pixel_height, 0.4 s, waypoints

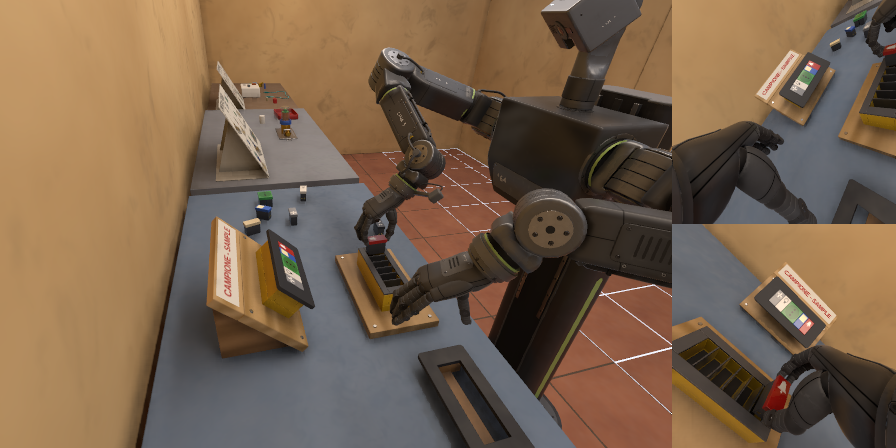R 110 432 668, 0 100 0, -96 0 -26, 38, tips 13 14 104, 20 64 105, 6 65 105, -9 36 47, -18 35 43. L 154 368 371, 0 100 0, 99 0 -15, 81, tips 13 10 103, 18 -89 104, 3 -90 105, -11 -90 102, -24 -88 86. Base. Camera 539, 2 51 86, 100 -4 0

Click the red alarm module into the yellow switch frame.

R375238105501505500486t502528492i498485497m500487496r500500500l500500500 L430313172500500500500 B500500500
